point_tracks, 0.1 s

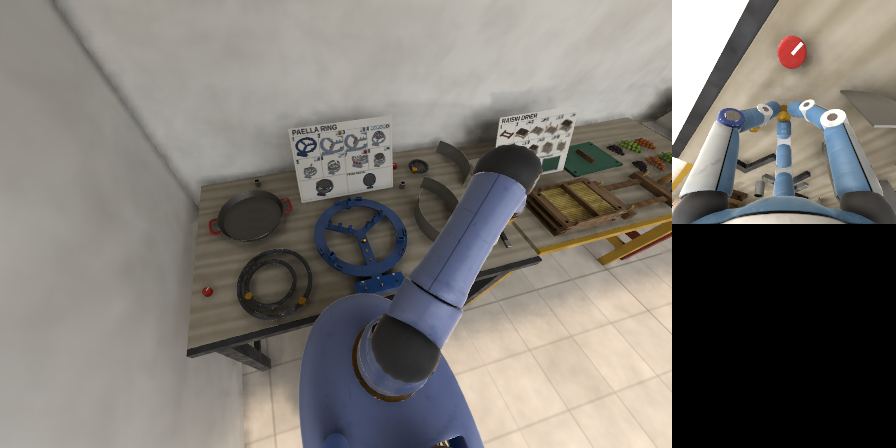R 484 93 885, 1 59 81, -46 -72 53, 12, tips 0 -13 146, 11 7 146, -13 8 146. Base. Camera 807, 0 -59 -81
0: (485.3, 229.8, 0.787)
1: (472.3, 252.0, 0.876)
2: (465.8, 245.2, 0.893)
3: (0.000, -0.013, 0.146)
4: (0.011, 0.007, 0.146)
5: (-0.013, 0.008, 0.146)
base: (0.000, 0.000, 0.000)

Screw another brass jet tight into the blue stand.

0: (476.1, 229.3, 0.763)
1: (462.8, 250.4, 0.856)
2: (457.7, 246.7, 0.865)
3: (0.000, -0.003, 0.141)
4: (-0.002, -0.002, 0.139)
5: (-0.001, 0.001, 0.139)
